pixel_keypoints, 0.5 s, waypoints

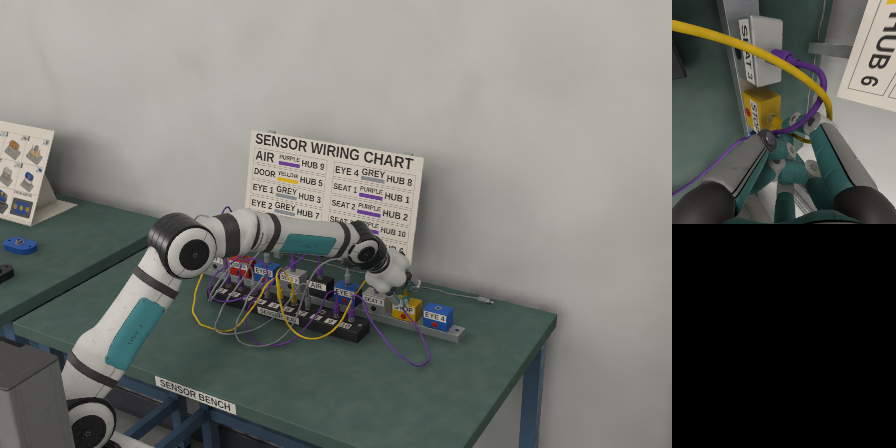R 160 149 1958, 45 44 77, 86 -44 -26, 22, tips 0 23 109, 9 -4 144, -16 -18 82, -3 9 143, -23 -7 146. Base. Camera 1034, -3 -91 -40

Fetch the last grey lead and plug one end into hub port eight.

R547563500559601501577588500t500504491i505499501m503501511r495503501l500500500 B500500500
